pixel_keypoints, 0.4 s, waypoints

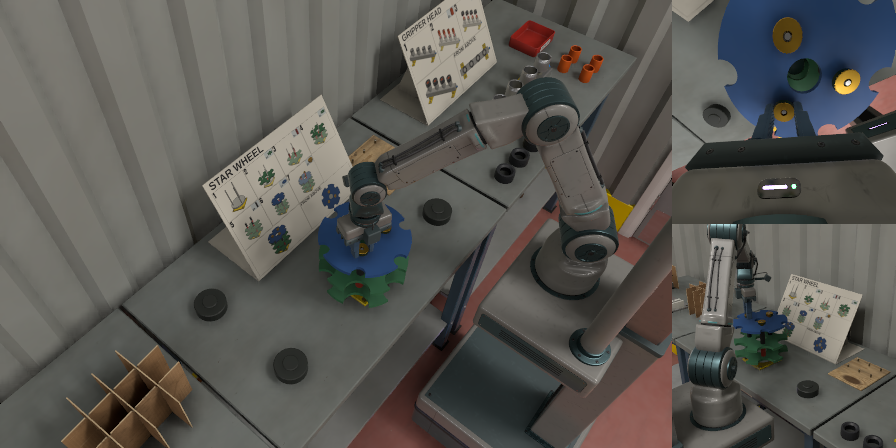R 59 56 1347, -1 60 80, 89 -36 28, 27. Base. Camera 1308, 1 -61 -80

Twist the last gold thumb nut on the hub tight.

R528486500521532507529537493 B500500500
